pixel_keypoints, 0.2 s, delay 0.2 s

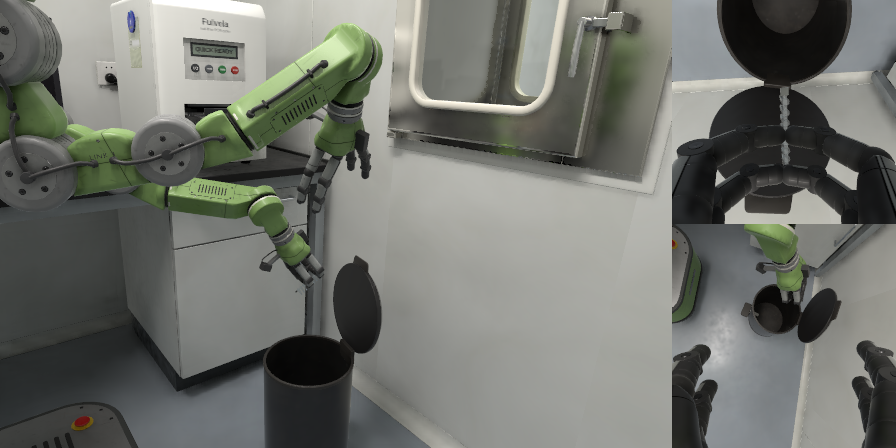R -2 -75 865, -10 73 68, 63 -48 61, 126, tips 18 -74 147, 18 74 147, -18 74 147, -18 -74 147. L -63 143 1176, 41 73 54, -55 -27 79, 0, tips 19 8 130, 18 -6 131, -18 -6 131, -18 5 130. Camera 1071, 4 -95 -30

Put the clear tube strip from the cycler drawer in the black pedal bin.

R505371506 L453540504t500497498i500504497m500506497r500495498
